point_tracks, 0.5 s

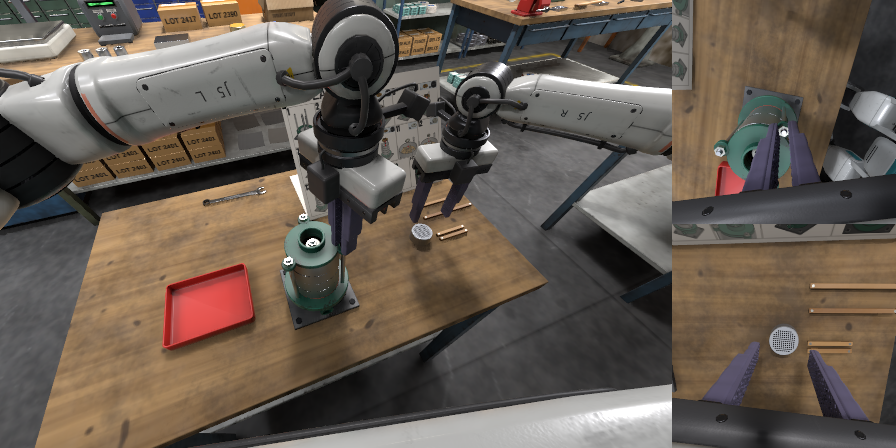R 208 -25 562, 0 63 77, 98 -16 13, 64. L 12 27 400, 0 64 77, 64 59 -49, 12. Base. Head -7 50. Camera 512, 0 -64 -77
0: (448.5, 168.2, 0.469)
1: (411.7, 214.8, 0.556)
2: (447.3, 208.9, 0.568)
10: (345.4, 181.9, 0.308)
11: (349.9, 246.9, 0.392)
12: (336.2, 234.0, 0.408)
base: (0.000, 0.000, 0.000)
head: (-0.122, 0.880)

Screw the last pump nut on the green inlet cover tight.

0: (448.5, 168.2, 0.469)
1: (411.7, 214.9, 0.556)
2: (447.3, 208.9, 0.567)
10: (345.3, 181.8, 0.308)
11: (354.3, 246.8, 0.392)
12: (332.0, 233.9, 0.408)
